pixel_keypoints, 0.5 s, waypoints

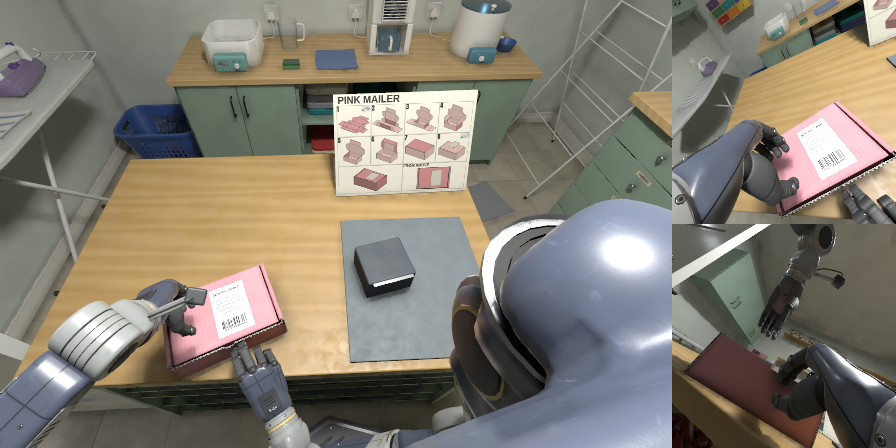R -193 274 657, -49 -37 79, -21 -83 -52, 15, tips 15 32 125, 23 62 125, 6 62 126, -10 40 66, -21 39 59. L -279 176 596, 13 61 78, 41 68 -60, 39, tips 15 -20 124, 21 -74 126, 4 -74 125, -13 -75 122, -28 -77 109. Base. Head -32 52. Camera 1592, 0 -62 -79

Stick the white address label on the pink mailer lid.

R425764500409700498405688502t500500500i500500500m500500500r500500500l500500500 L277583460323657456320604477t500512500i500489500m500489500r500489499l500488500 B500500500 E500500
